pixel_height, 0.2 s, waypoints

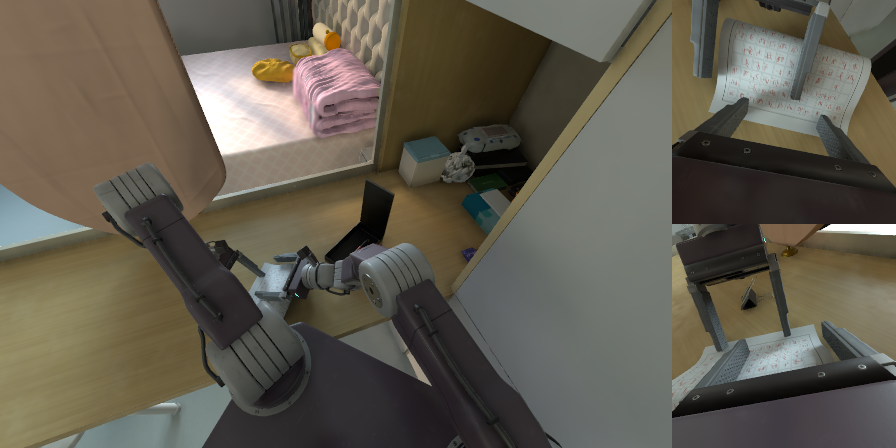R -189 731 388, -84 49 26, 29 0 96, 110. L -239 746 348, 57 80 -17, -28 0 -96, 103. Camera 764, 0 78 62, 100 0 0

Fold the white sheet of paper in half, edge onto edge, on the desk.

R270276052495500486500 L250291015501500500501
